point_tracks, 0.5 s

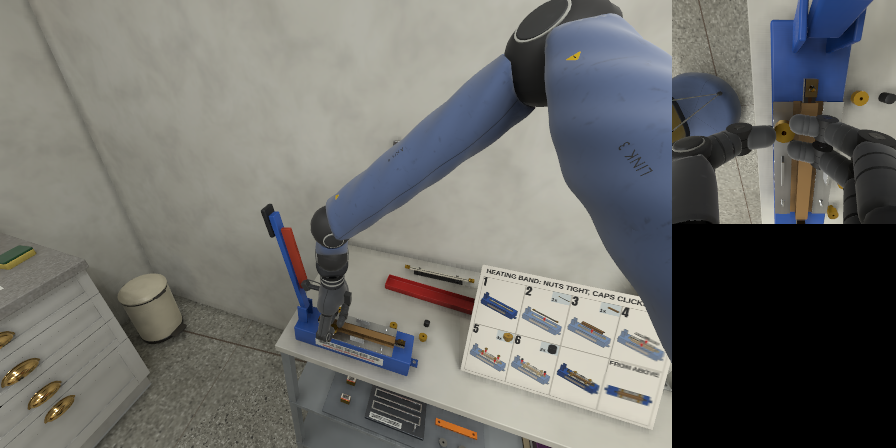R -7 292 797, 1 84 54, 39 -50 77, 12, tips 0 -20 159, 15 15 161, -15 15 160. Camera 766, 0 -84 -54
0: (331.8, 296.8, 0.732)
1: (330.0, 331.1, 0.784)
2: (334.6, 322.2, 0.809)
3: (0.000, -0.020, 0.159)
4: (0.015, 0.015, 0.161)
5: (-0.015, 0.015, 0.160)

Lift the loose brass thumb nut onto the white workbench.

0: (331.8, 294.4, 0.726)
1: (330.9, 327.4, 0.784)
2: (333.8, 321.8, 0.799)
3: (0.000, -0.012, 0.155)
4: (0.015, 0.008, 0.157)
5: (-0.015, 0.009, 0.158)
